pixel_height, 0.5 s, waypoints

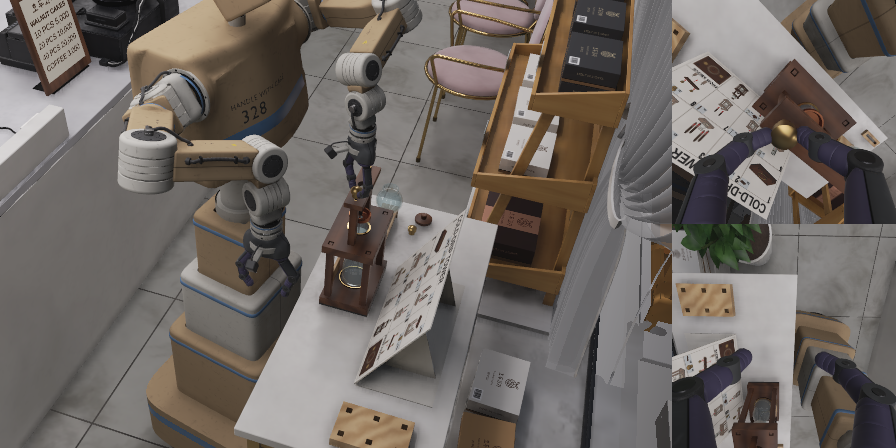R -80 1102 1059, 0 100 0, -94 0 33, 59, tips 0 -39 146, 0 37 147. L 106 1099 1374, -1 100 -1, -46 0 89, 18, tips 0 18 144, 0 -17 145. Base. Camera 1483, 3 66 75, 100 -5 0

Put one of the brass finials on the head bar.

R266284382500500500501t500500500i500500500 L356190377500500500485t500472484i500542473
